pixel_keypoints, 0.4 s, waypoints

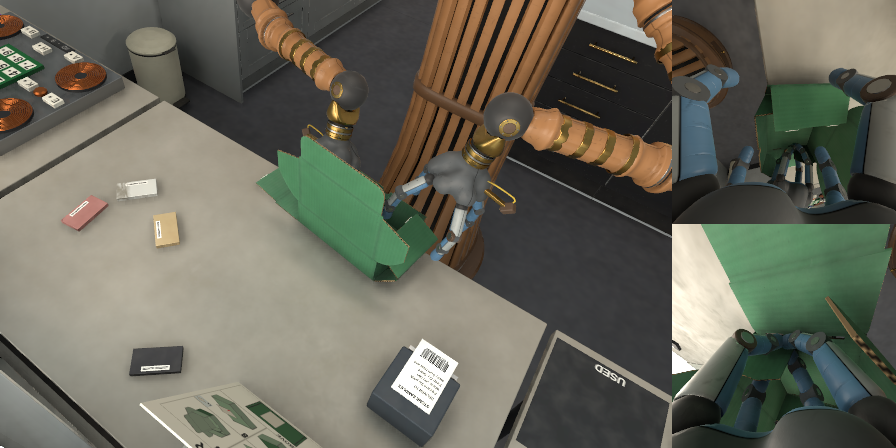R -39 -41 1123, -24 86 44, 97 26 2, 2, tips 0 -12 177, 9 -3 177, -3 9 178, -12 0 178. L 195 -10 1008, -37 63 69, 12 76 -63, 163, tips 0 91 179, 91 0 179, 0 -91 179, -92 0 179. Base. Camera 871, 10 -62 -78

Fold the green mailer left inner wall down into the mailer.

R494409507480475507486478507t500518488i472503480m503470478r531500478 L623455537597558531575458526t500500500i500500499m500500500r500500500 B500500500
